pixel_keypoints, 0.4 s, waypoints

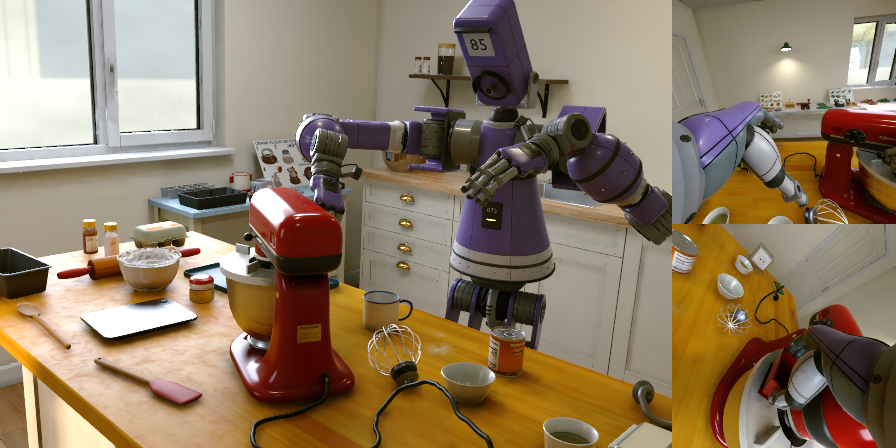R -34 39 1387, -32 94 11, 28 20 -94, 47, tips 15 16 124, 23 78 125, 6 78 125, -10 43 56. L 253 -52 1204, -65 74 17, 41 15 90, 96, tips 15 12 123, 21 -105 125, 4 -106 126, -12 -107 122. Base. Camera 587, 3 -97 -23

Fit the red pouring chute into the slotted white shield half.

R501451501480528496486536506t503533491i499483497m500484496r500500500 L685380500t500501500i500499499m500500500r499500500 B500500500
